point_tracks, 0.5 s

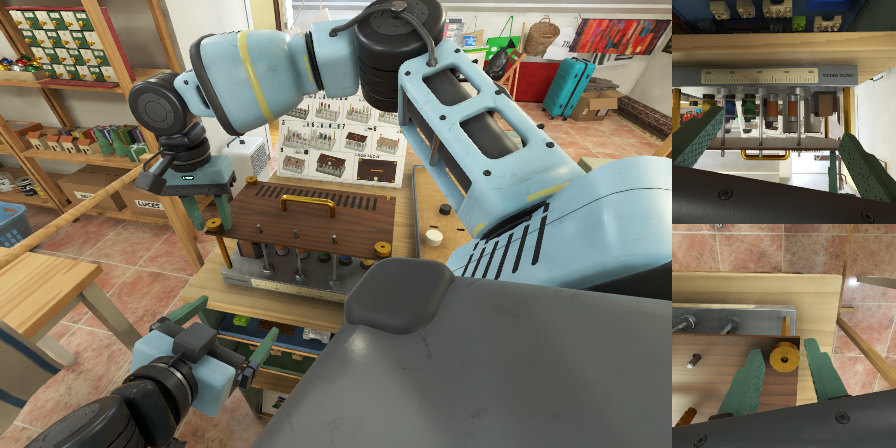R -225 -3 514, 2 78 63, -100 4 -2, 39. L -150 144 418, 21 -21 96, -92 -37 12, 110. Base. Head -55 40. Camera 1333, 0 -77 -64
0: (189.7, 161.3, 0.438)
1: (228.6, 220.5, 0.514)
2: (196.1, 221.8, 0.513)
10: (172.7, 379.9, 0.303)
11: (196.3, 302.4, 0.425)
12: (273.1, 338.0, 0.410)
base: (0.000, 0.000, 0.000)
head: (-0.960, 0.697)

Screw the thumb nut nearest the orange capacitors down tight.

0: (189.9, 161.0, 0.439)
1: (228.0, 220.2, 0.515)
2: (197.1, 221.4, 0.514)
head: (-0.958, 0.697)
